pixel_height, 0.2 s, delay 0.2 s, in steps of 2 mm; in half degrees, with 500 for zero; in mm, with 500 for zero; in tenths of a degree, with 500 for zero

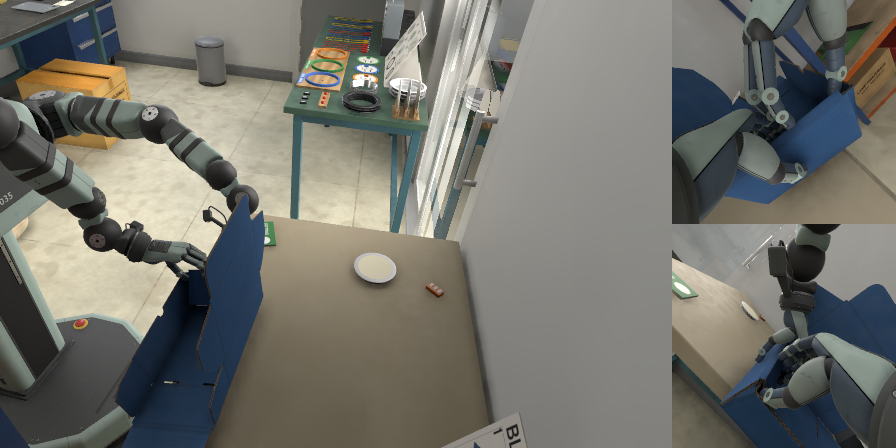R -245 723 700, 50 86 -1, 86 -50 -1, 45, tips 12 11 104, 17 69 106, 3 68 105, -11 69 102. L -183 754 684, -1 99 -11, 15 11 98, 46, tips 12 -12 104, 18 -69 105, 4 -71 105, -10 -69 102. Base. Camera 1628, 6 62 78, 100 -9 0

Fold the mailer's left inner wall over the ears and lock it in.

R198274449500500501495t501500500i500495500m500493500r500493500 L224288436500500500498t499498500i500500500m500501500r500502500 B500500500
